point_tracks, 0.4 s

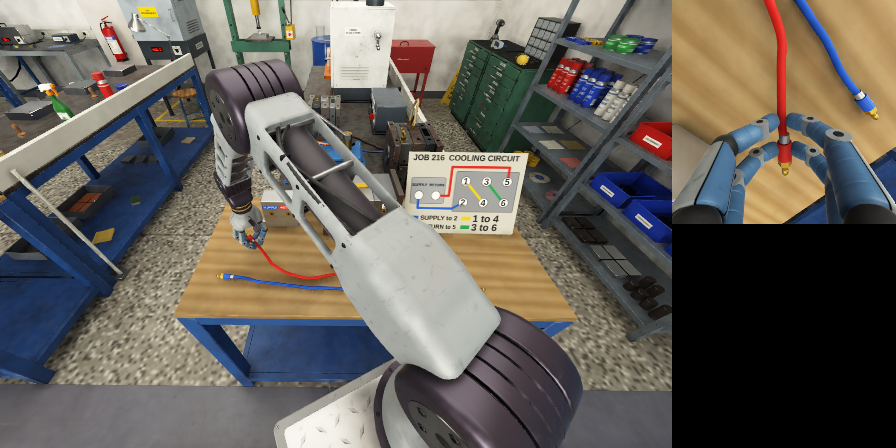R -281 57 871, 0 70 71, -73 48 -48, 5, tips 18 -12 147, 18 10 147, -18 14 146, -18 -13 146. Base. Head -25 45. Camera 1547, 0 -71 -71
0: (243.9, 214.2, 0.786)
1: (256.0, 237.9, 0.877)
2: (249.4, 241.7, 0.865)
3: (0.018, -0.012, 0.147)
4: (0.018, 0.010, 0.147)
5: (-0.018, 0.014, 0.146)
6: (-0.018, -0.013, 0.146)
base: (0.000, 0.000, 0.000)
head: (-0.437, 0.785)

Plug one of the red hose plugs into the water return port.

0: (266.4, 207.6, 0.803)
1: (275.8, 232.8, 0.890)
2: (270.0, 233.8, 0.886)
3: (0.018, 0.016, 0.132)
4: (0.018, -0.028, 0.122)
5: (-0.018, -0.022, 0.125)
6: (-0.018, 0.023, 0.124)
head: (-0.439, 0.785)
